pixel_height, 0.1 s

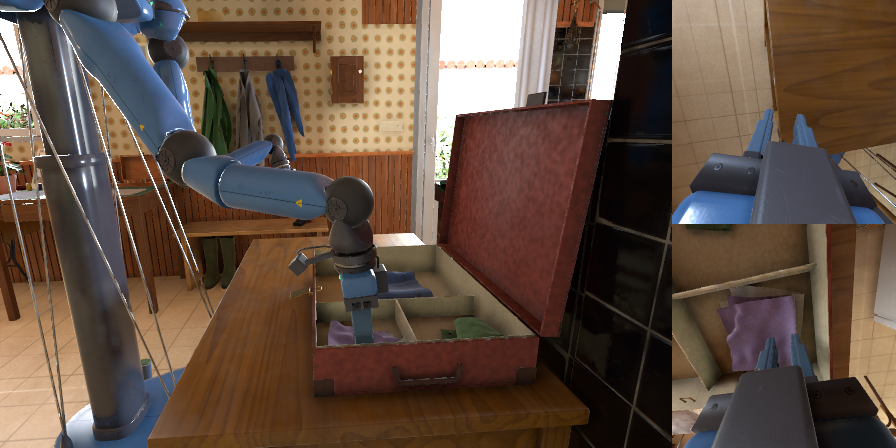R 36 323 540, 10 99 4, 6 3 -100, 22. L -164 253 1357, 31 94 -17, -20 -11 -97, 31. Base. Camera 388, -1 24 97, 100 2 0

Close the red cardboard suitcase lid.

R362316089497500501500 L292201135 B500500500
